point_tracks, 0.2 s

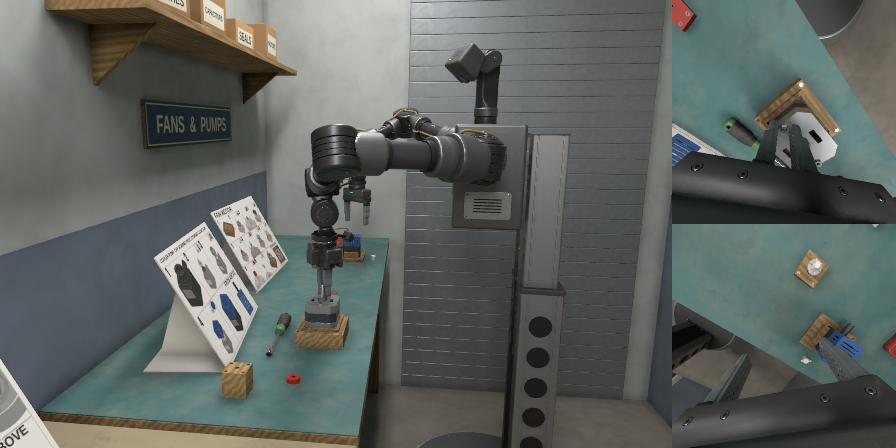R 79 -16 2014, -1 98 19, -63 -15 76, 94. L -30 174 1381, 0 98 19, 48 17 -86, 17. Base. Camera 1344, 0 -98 -19
0: (355.9, 187.7, 1.992)
1: (365.6, 221.1, 1.971)
2: (345.9, 216.8, 2.057)
10: (323.5, 244.7, 1.358)
11: (326.9, 291.2, 1.365)
12: (320.3, 287.3, 1.397)
base: (0.000, 0.000, 0.000)

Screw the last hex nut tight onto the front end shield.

0: (356.0, 187.8, 1.992)
1: (365.7, 221.2, 1.971)
2: (345.9, 216.9, 2.057)
10: (323.4, 245.1, 1.358)
11: (329.6, 290.9, 1.370)
12: (318.0, 288.5, 1.390)
